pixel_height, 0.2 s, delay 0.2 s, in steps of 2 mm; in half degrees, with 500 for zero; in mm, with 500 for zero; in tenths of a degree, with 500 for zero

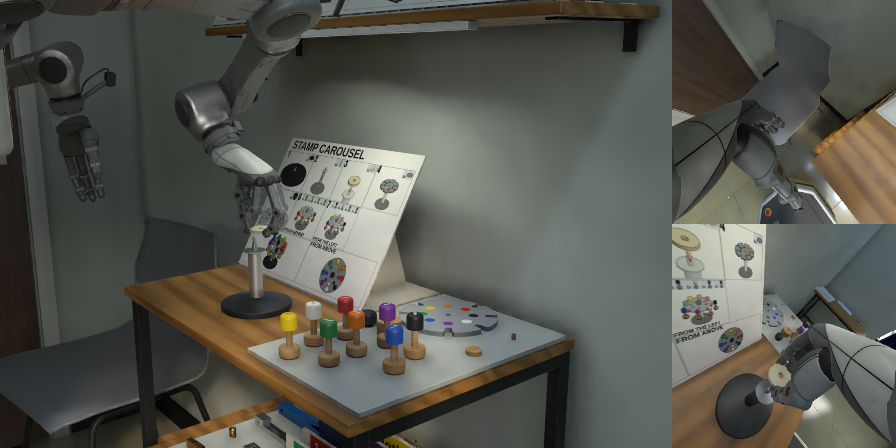R -137 286 1257, 0 100 0, 84 0 -55, 30, tips 15 28 134, 26 76 135, 6 74 135, -11 47 60. L -469 235 1435, 37 86 -34, 37 -47 -80, 104, tips 9 10 133, 25 -112 135, 6 -113 135, -11 -113 131. Base. Camera 1238, 0 22 98, 100 1 0

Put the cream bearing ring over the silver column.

R254227474501499500486t500510498i499494499m500497499r500499500 L098182501r500500500 B500500500
